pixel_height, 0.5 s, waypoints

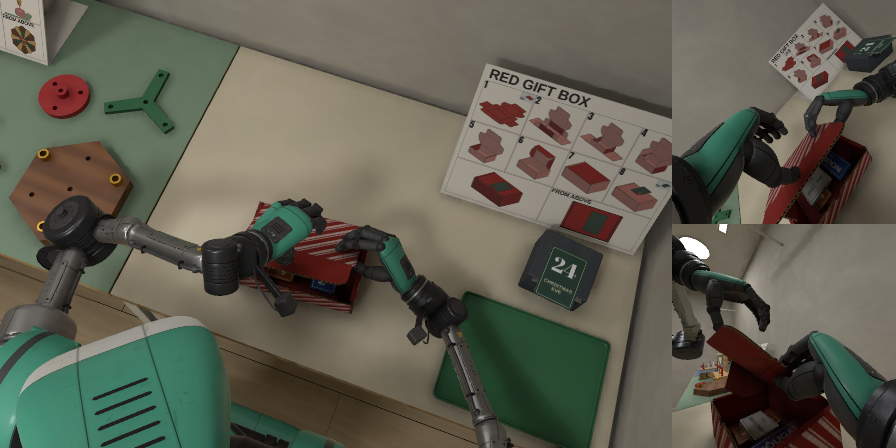R 39 1081 413, -91 29 28, -3 -74 67, 3, tips 15 38 123, 21 55 125, 4 56 123, -12 57 120, -28 55 109. L -32 997 397, 15 97 19, -64 24 -72, 55, tips 15 -12 124, 21 -81 125, 4 -82 125, -13 -82 122, -28 -84 109. Base. Camera 1226, 2 92 40, 100 -2 0

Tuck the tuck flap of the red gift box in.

R342251145500500500497t501523490i499486494m501494497r500500500l500501500 L302253209508498493501t500500500i500500500r500500500l501501500
